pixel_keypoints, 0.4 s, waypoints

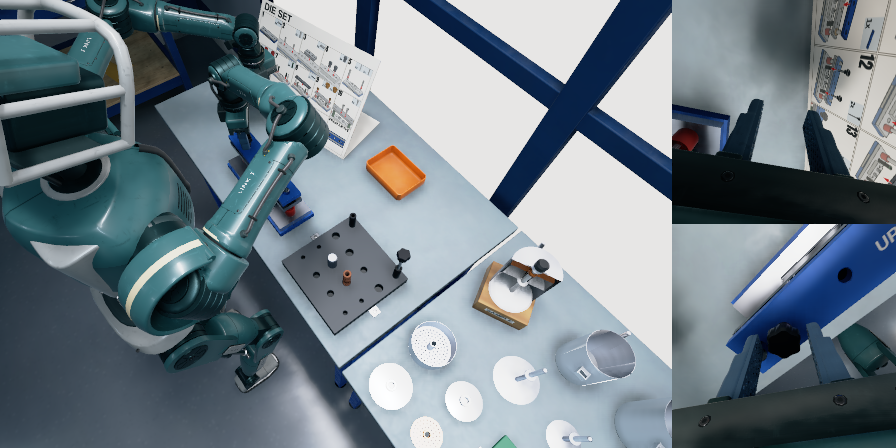R -236 -225 1028, -1 47 88, 11 88 -47, 43. L -222 -379 1158, 0 47 88, 80 -53 29, 40. Base. Camera 1808, 1 -48 -88

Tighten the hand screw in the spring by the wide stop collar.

R400319500399363493419377508 L417256500433300500415313500 B500500500
